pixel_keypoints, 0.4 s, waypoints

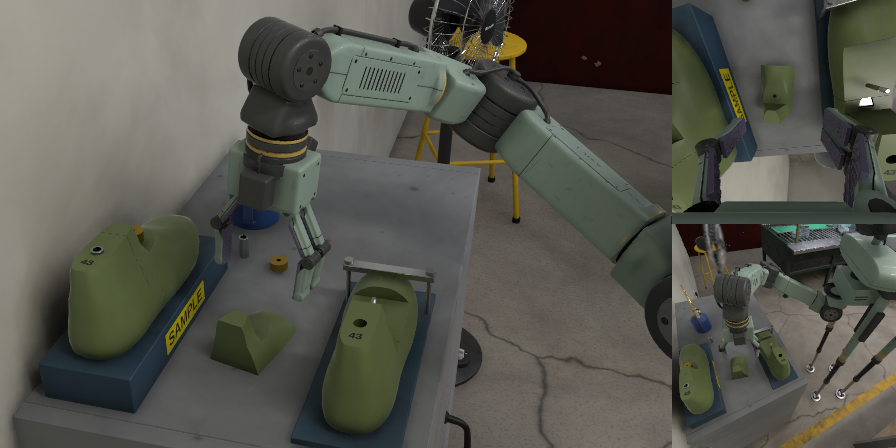R -81 50 917, -13 86 50, 90 31 -30, 94. Base. Camera 1539, 2 -86 -51

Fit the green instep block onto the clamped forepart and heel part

R407457535369574537454612529 B500500500
